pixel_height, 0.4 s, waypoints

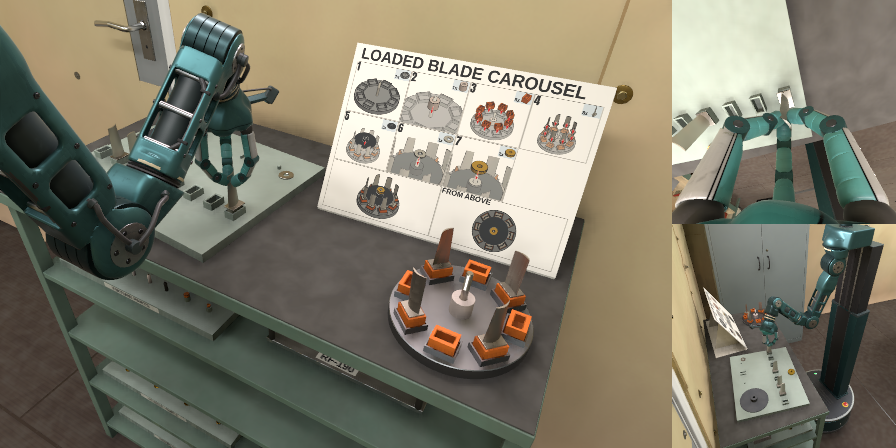R -162 427 701, 0 100 0, 19 0 -98, 1, tips 0 -7 151, 11 6 152, -5 3 151. Base. Camera 523, 2 59 80, 100 -4 0

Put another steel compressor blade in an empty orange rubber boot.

R232163123501500498522t500521486i469482475m526485477 B500500500
